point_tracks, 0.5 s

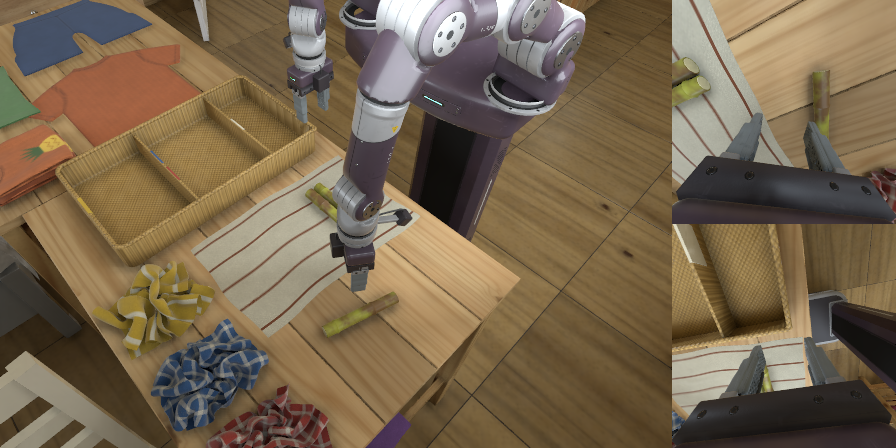R -55 -269 1073, 1 61 79, 73 -55 41, 55. L 37 91 890, 1 61 79, 16 78 -60, 59. Base. Camera 831, -1 -61 -79
0: (308.9, 63.8, 0.978)
1: (299.5, 116.1, 1.058)
2: (323.4, 101.9, 1.089)
10: (355.5, 233.5, 0.795)
11: (357.7, 287.1, 0.867)
12: (350.2, 253.1, 0.914)
base: (0.000, 0.000, 0.000)

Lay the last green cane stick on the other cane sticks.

0: (309.0, 63.9, 0.978)
1: (299.5, 116.2, 1.057)
2: (323.4, 101.9, 1.089)
10: (362.7, 263.8, 0.763)
11: (369.8, 314.5, 0.837)
12: (350.9, 282.3, 0.879)
